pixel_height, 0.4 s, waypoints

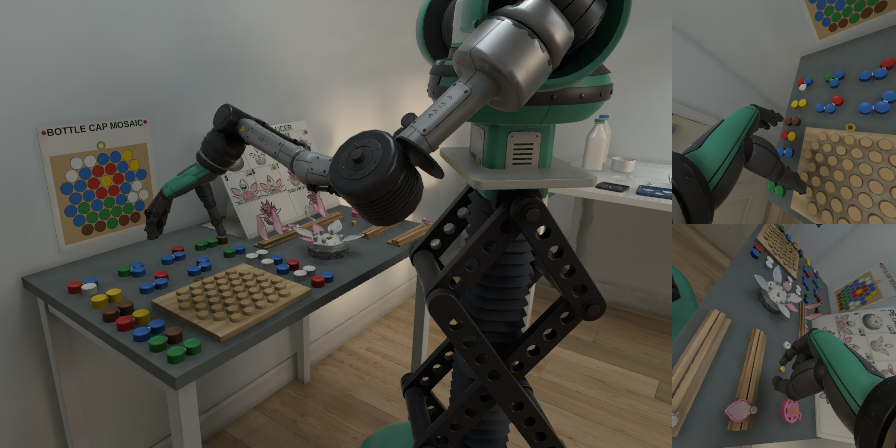R 125 386 1360, -9 99 13, -80 0 -60, 9, tips 15 29 124, 15 64 126, 7 43 74, -10 40 66, -21 39 59. L -270 311 868, 0 100 0, 100 0 0, 96, tips 15 12 123, 21 -106 124, 4 -106 125, -13 -107 122, -28 -104 102. Base. Camera 476, 0 32 95, 100 -1 0

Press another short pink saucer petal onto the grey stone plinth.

R389197077503462501499t500499501i499500500m500500500r500500500l500500500 L188229166500500500500 B500500500
